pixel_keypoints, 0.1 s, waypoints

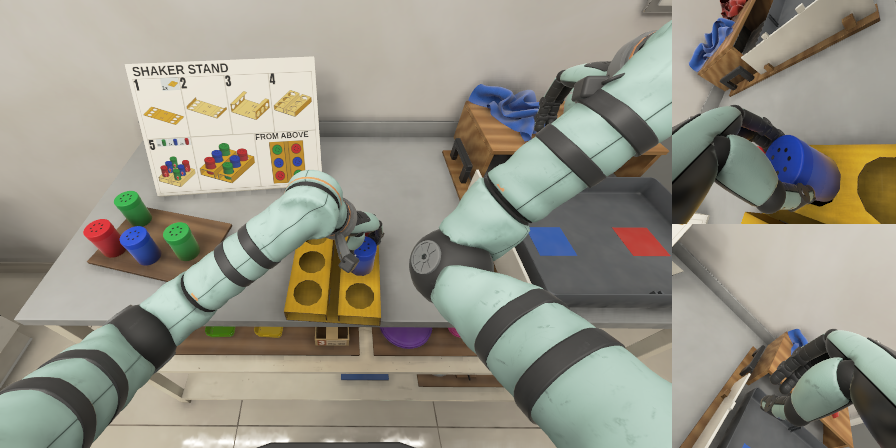R 291 -129 422, 1 54 84, 5 -84 54, 12, tips 13 27 104, 17 52 106, 3 52 105. L 49 49 572, 0 65 76, -76 50 -43, 39, tips 13 -13 104, 17 -66 106, 3 -64 105. Base. Head 0 42. Camera 1368, 0 -65 -76

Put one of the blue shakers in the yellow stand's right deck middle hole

R772223498713374497704346502t501498500i500500499m500502500 L528483526515556528531538517t502471492i500519496m501511497 B501500500 E497498
